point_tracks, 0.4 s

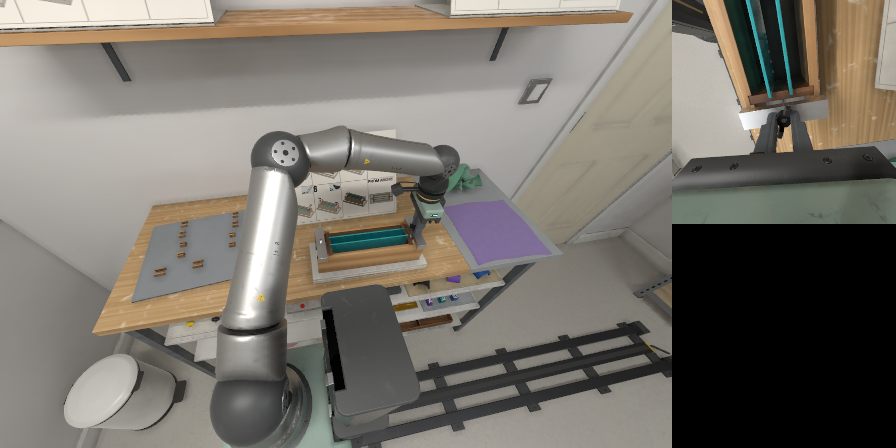R 242 8 714, 1 67 74, -7 -74 67, 16. Base. Head -100 48. Camera 1526, 0 -67 -74
0: (427.3, 195.4, 0.625)
1: (417.9, 230.3, 0.702)
2: (414.2, 221.3, 0.726)
base: (0.000, 0.000, 0.000)
head: (-1.745, 0.838)

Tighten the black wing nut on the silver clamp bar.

0: (427.3, 195.4, 0.625)
1: (416.2, 228.3, 0.708)
2: (415.2, 223.2, 0.721)
head: (-1.744, 0.838)
